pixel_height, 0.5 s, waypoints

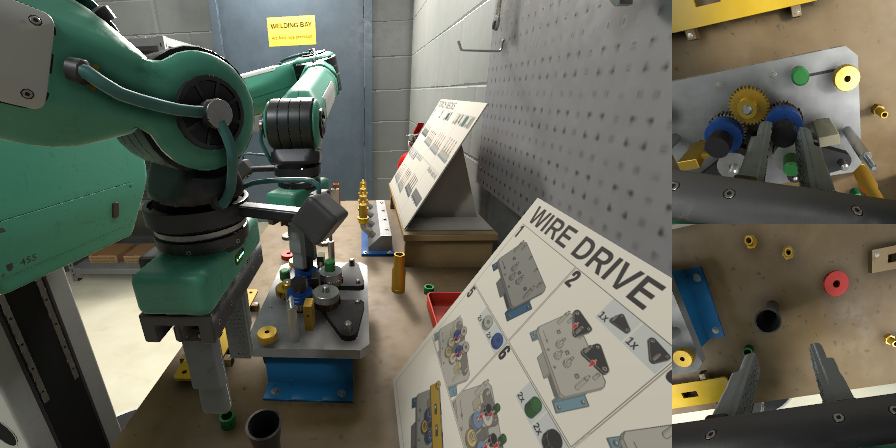R -99 216 231, 0 100 0, -7 0 -100, 48. L -60 248 508, 0 100 0, 43 -1 90, 24. Base. Camera 379, -1 36 93, 100 4 0

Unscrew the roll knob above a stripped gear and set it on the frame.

R228368162 L304256131499361499476 B500500500
